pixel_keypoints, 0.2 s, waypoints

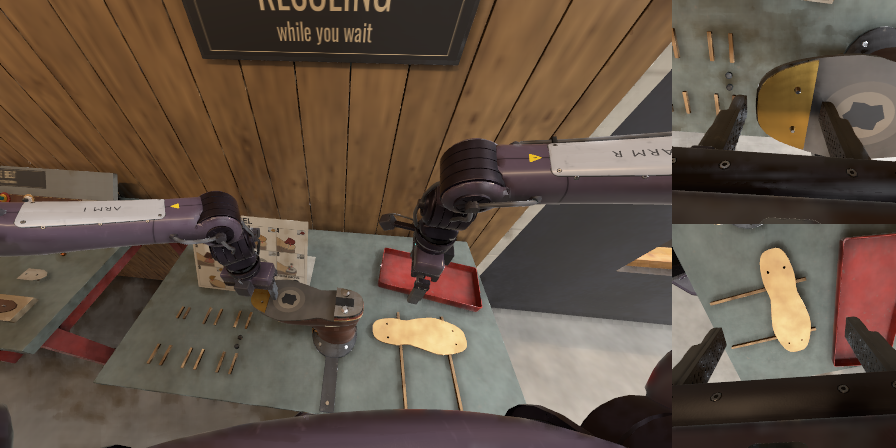R 179 115 509, 0 68 73, 27 -71 65, 110. L -199 182 590, 1 68 73, 99 7 -8, 66. Base. Camera 801, 0 -68 -74

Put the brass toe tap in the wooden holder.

R594525503576612502578540502 L411565501433603504416600498 B500500500
